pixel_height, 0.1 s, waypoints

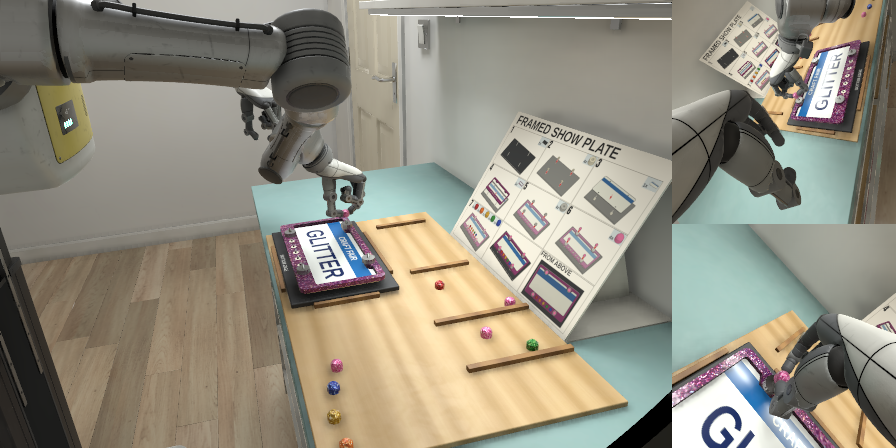R -10 429 1064, 1 100 1, 84 -1 54, 3, tips 18 39 122, 18 68 123, 7 48 68, -12 47 60. L -195 289 1235, 0 100 0, -84 0 54, 18, tips 16 -27 122, 17 -75 124, 7 -47 80, -11 -43 72. Base. Camera 500, -3 39 92, 100 7 0

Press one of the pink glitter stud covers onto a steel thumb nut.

R345218062500500499498t500506498i501494498m500499501r500500500 L262138211500500500501t500500500i499500500m500500501r500499500 B500500500
